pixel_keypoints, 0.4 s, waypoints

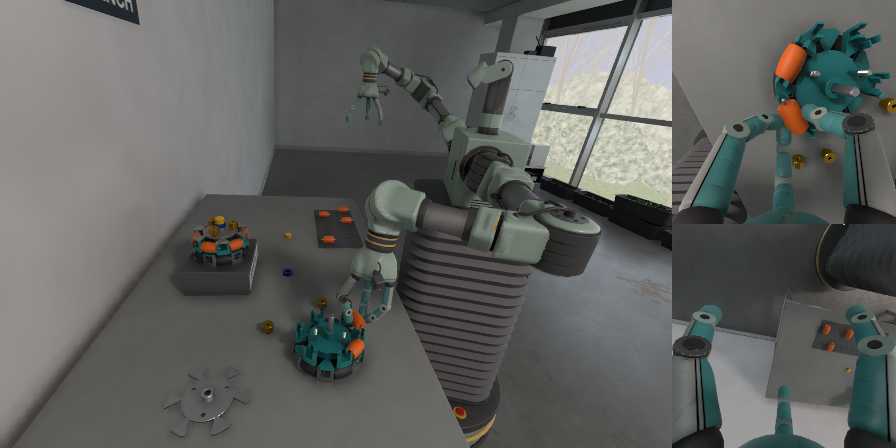R 130 -462 1416, -7 91 41, -20 39 -90, 142, tips 0 -82 147, 71 41 147, -71 41 147. L 55 189 662, -19 95 23, -88 -7 -46, 16, tips 0 31 146, 7 -4 144, -7 -4 145. Base. Camera 513, 7 -91 -41

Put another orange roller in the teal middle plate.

R531299501530340501526345500 L540566493521643508530642498t500487496i496507497m502508497 B500500500
